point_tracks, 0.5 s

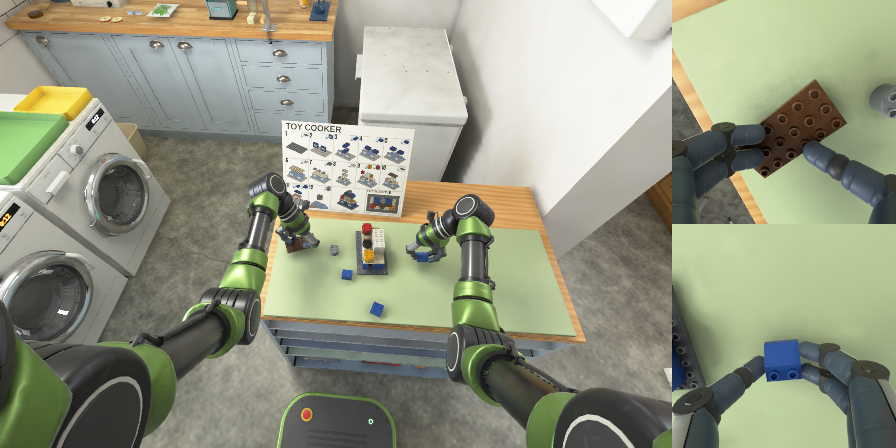R 268 99 937, 0 56 83, 100 0 0, 28, tips 0 -24 145, 12 21 147, -12 21 147. L -117 62 967, -1 56 83, 89 38 -25, 32, tips 0 25 129, 12 -24 131, -12 -24 131. Base. Camera 884, 0 -56 -83
0: (432.7, 234.4, 0.838)
1: (414.5, 255.2, 0.937)
2: (429.9, 255.2, 0.937)
3: (0.000, -0.024, 0.145)
4: (0.012, 0.021, 0.147)
5: (-0.012, 0.021, 0.147)
10: (294.1, 220.9, 0.868)
11: (305.1, 245.7, 0.960)
12: (291.0, 239.2, 0.973)
13: (0.000, 0.025, 0.129)
14: (0.012, -0.024, 0.131)
15: (-0.012, -0.024, 0.131)
base: (0.000, 0.000, 0.000)

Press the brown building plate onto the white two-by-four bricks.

0: (432.7, 234.4, 0.838)
1: (416.9, 255.1, 0.937)
2: (427.6, 255.1, 0.937)
3: (0.000, -0.017, 0.144)
4: (0.012, 0.016, 0.145)
5: (-0.012, 0.016, 0.145)
10: (310.8, 214.4, 0.833)
11: (319.2, 237.6, 0.932)
12: (307.2, 237.0, 0.933)
13: (0.000, 0.023, 0.128)
14: (0.012, -0.022, 0.130)
15: (-0.012, -0.023, 0.130)
